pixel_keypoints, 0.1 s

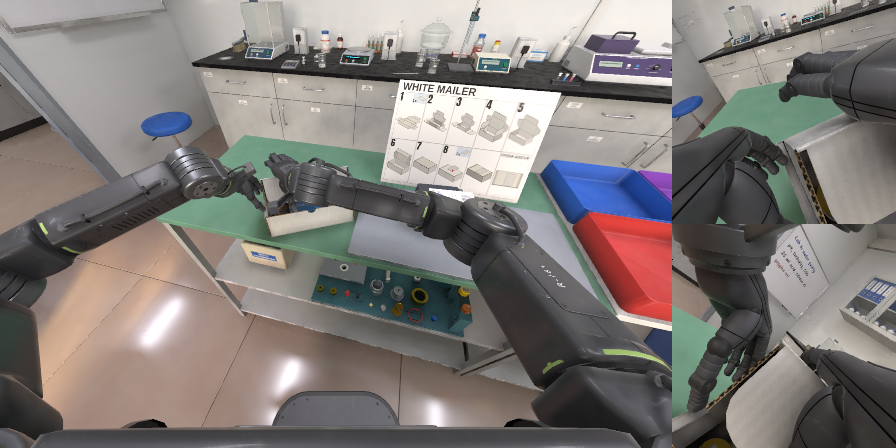R -140 -92 573, -25 31 91, -50 -85 16, 81, tips 12 -31 89, 18 110 90, 3 111 91, -11 111 88, -26 105 71. L -196 -66 581, 37 54 75, 29 70 -65, 61, tips 14 -3 104, 18 -77 105, 4 -76 105, -11 -77 102, -23 -77 91. Base. Head 0 48. Camera 1273, 0 -67 -74

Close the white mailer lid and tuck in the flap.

R447405506455470504437421505t500505503i500496502m501498501r500493505l502496505 L394415521427479521425454512t498500500i499502501m500500500r500500500l500499500 B500500500 E499500
